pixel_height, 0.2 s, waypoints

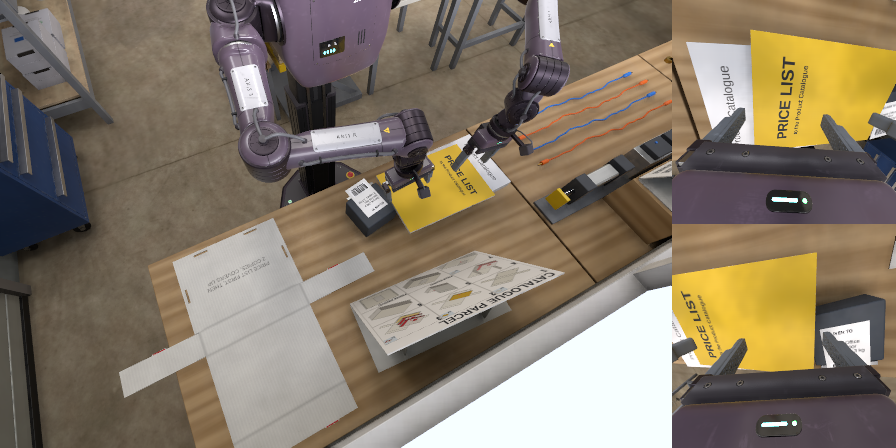R 209 765 453, 21 97 9, -89 23 -40, 110. L 404 763 541, -20 97 -9, -89 -22 -40, 110. Base. Camera 908, 0 91 41, 100 -1 0

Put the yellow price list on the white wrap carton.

R407187140 L470162142500500500500 B500500500
